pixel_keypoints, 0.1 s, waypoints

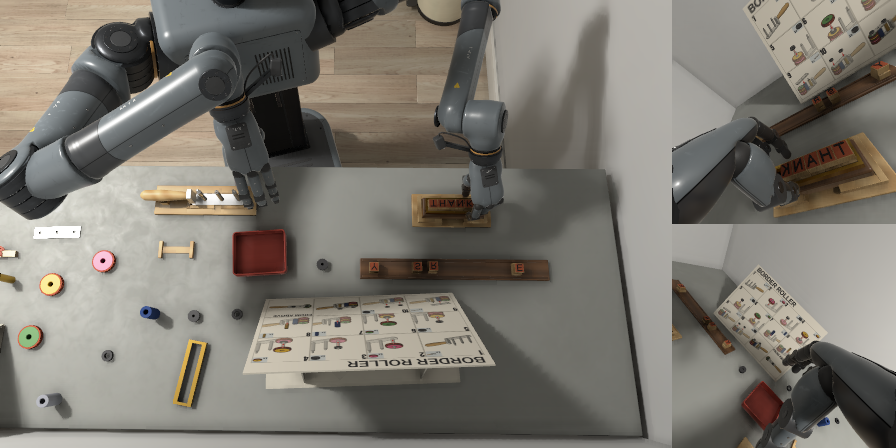R -137 -99 889, 1 26 97, 25 93 -25, 96, tips 17 -13 122, 29 106 123, 6 107 125, -18 107 121. L 301 -47 1092, 1 27 96, -26 -93 26, 20, tips 17 -21 124, 26 -71 125, 6 -44 72, -13 -40 65. Base. Camera 1107, -1 -26 -97

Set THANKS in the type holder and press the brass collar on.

R413376500 L648439497629453498636482497t500501500i500500500m500500503r500500502 B500500500
